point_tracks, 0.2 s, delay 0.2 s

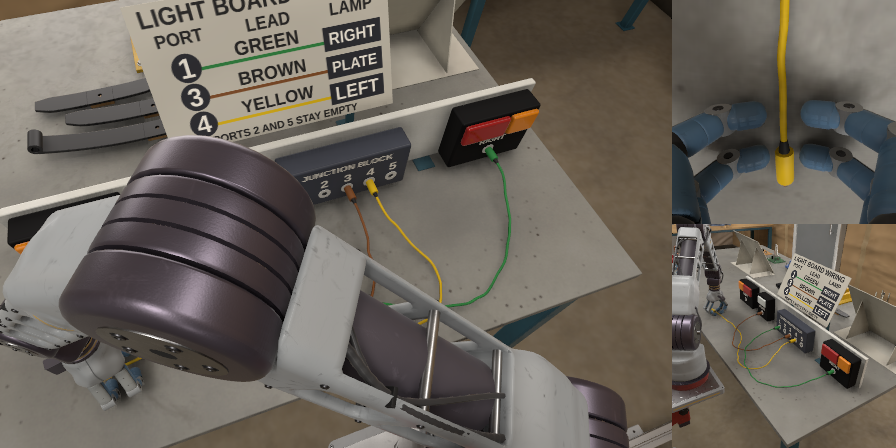R -348 235 713, -4 52 85, 51 74 -43, 22, tips 18 -19 131, 18 19 130, -18 19 130, -18 -19 131. Base. Camera 739, 2 -51 -86
0: (87.9, 347.3, 0.611)
1: (116.7, 356.8, 0.722)
2: (124.6, 379.9, 0.704)
3: (0.018, -0.019, 0.131)
4: (0.018, 0.019, 0.130)
5: (-0.018, 0.019, 0.130)
6: (-0.018, -0.019, 0.131)
base: (0.000, 0.000, 0.000)

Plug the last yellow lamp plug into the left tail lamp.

0: (88.7, 347.8, 0.613)
1: (118.0, 359.1, 0.723)
2: (124.5, 378.1, 0.707)
3: (0.018, -0.015, 0.130)
4: (0.018, 0.015, 0.130)
5: (-0.018, 0.014, 0.130)
6: (-0.018, -0.014, 0.131)
